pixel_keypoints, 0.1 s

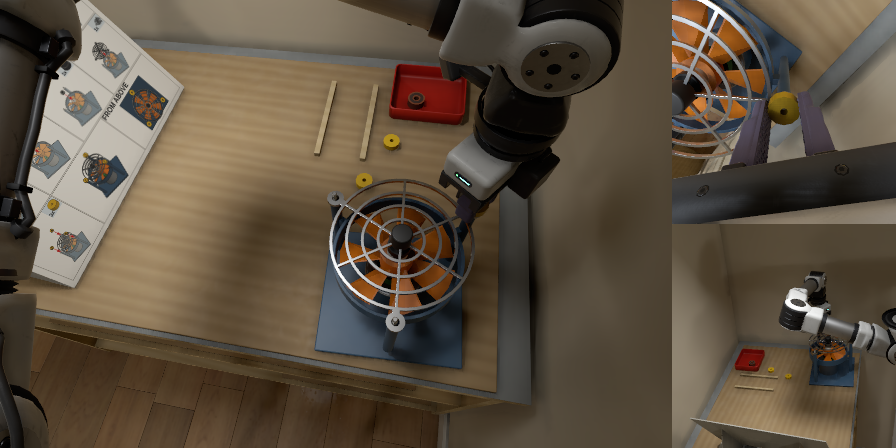R 159 -25 466, 7 44 89, 75 -61 25, 26. Base. Camera 605, -6 -44 -90

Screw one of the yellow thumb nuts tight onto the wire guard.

R671364499630471508645460491 B500500500
